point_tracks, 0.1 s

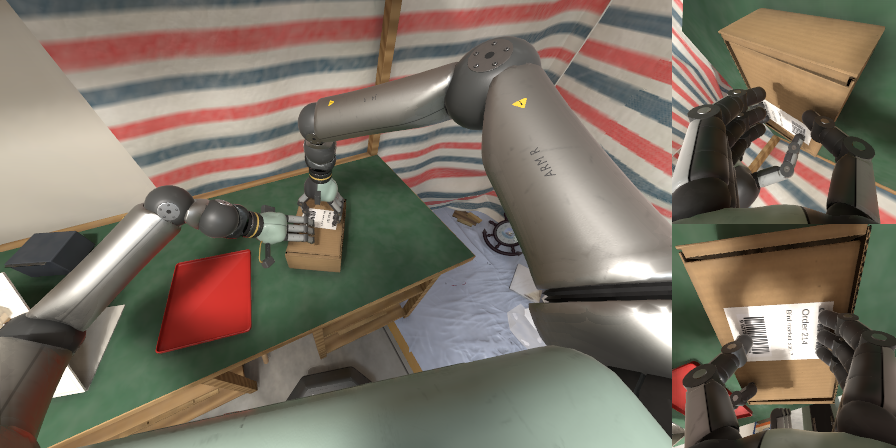R -47 -30 699, -4 63 77, 99 12 -4, 71, tips 0 -44 145, 23 44 146, 0 44 146, -23 45 146. L -95 28 630, 61 17 78, -79 16 59, 39, tips 0 29 145, 23 -28 147, 0 -28 147, -23 -28 147. Base. Head -10 50. Camera 1352, 0 -64 -77
0: (319.7, 183.7, 0.607)
1: (305.7, 211.6, 0.701)
2: (334.6, 215.0, 0.698)
3: (0.000, -0.044, 0.145)
4: (0.023, 0.044, 0.146)
5: (0.000, 0.044, 0.146)
6: (-0.023, 0.045, 0.146)
10: (265.1, 226.5, 0.537)
11: (294.1, 234.5, 0.647)
12: (309.0, 231.6, 0.613)
13: (0.000, 0.029, 0.145)
14: (0.023, -0.028, 0.147)
15: (0.000, -0.028, 0.147)
16: (-0.023, -0.028, 0.147)
base: (0.000, 0.000, 0.000)
head: (-0.173, 0.873)

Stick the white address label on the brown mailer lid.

0: (317.0, 184.3, 0.610)
1: (303.2, 211.9, 0.704)
2: (331.6, 215.5, 0.701)
3: (0.000, -0.045, 0.145)
4: (0.023, 0.043, 0.147)
5: (0.000, 0.044, 0.147)
6: (-0.023, 0.043, 0.147)
10: (265.3, 227.9, 0.541)
11: (292.6, 236.4, 0.655)
12: (310.5, 232.8, 0.613)
13: (0.000, 0.041, 0.146)
base: (0.000, 0.000, 0.001)
